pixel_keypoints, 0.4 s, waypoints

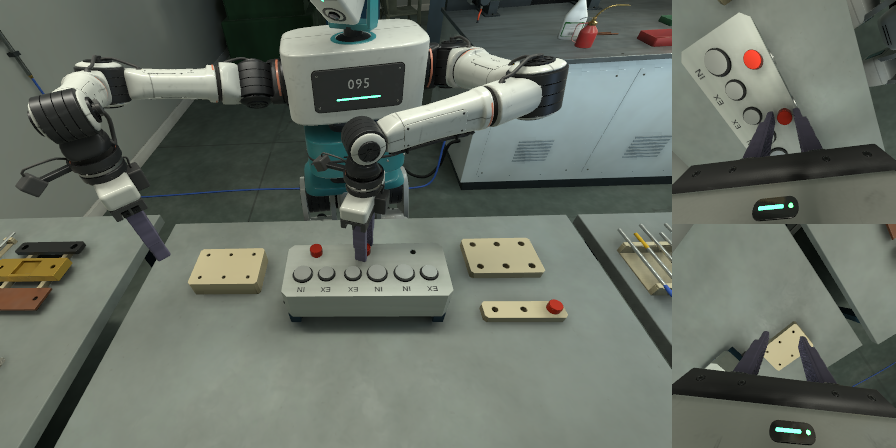R -346 37 614, 7 70 71, -64 -51 57, 55. L 61 51 688, 7 71 71, 35 -68 64, 35. Base. Camera 664, -7 -70 -71

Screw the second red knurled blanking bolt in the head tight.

R287456500 L527472500529528485525539516 B500500500
